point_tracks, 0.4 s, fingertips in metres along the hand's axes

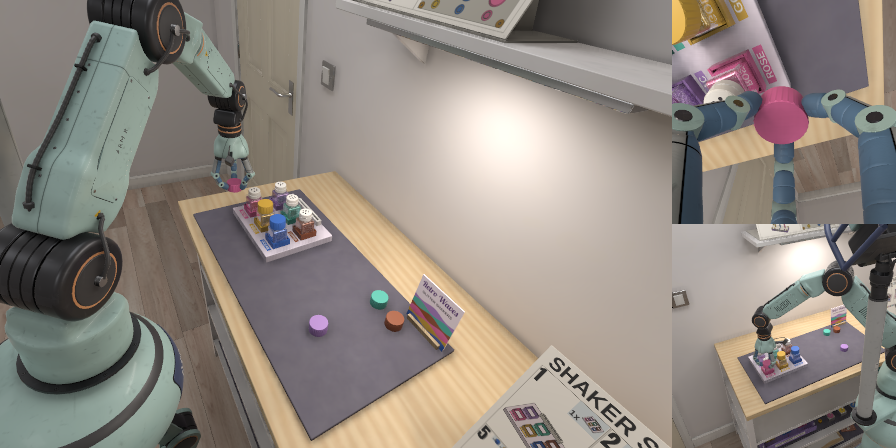R -294 -119 1028, -11 80 59, -94 -28 20, 36, tips 0 -28 146, 21 12 146, -22 13 146. Base. Camera 685, 10 -79 -60
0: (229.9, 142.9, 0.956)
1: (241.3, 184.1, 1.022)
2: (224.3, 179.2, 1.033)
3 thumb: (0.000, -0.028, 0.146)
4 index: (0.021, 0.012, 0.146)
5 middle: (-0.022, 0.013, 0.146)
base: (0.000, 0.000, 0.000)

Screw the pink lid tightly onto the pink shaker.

0: (237.3, 142.4, 0.958)
1: (246.9, 180.7, 1.036)
2: (232.4, 181.7, 1.024)
3 thumb: (0.000, -0.012, 0.140)
4 index: (0.003, 0.001, 0.136)
5 middle: (-0.003, 0.001, 0.136)
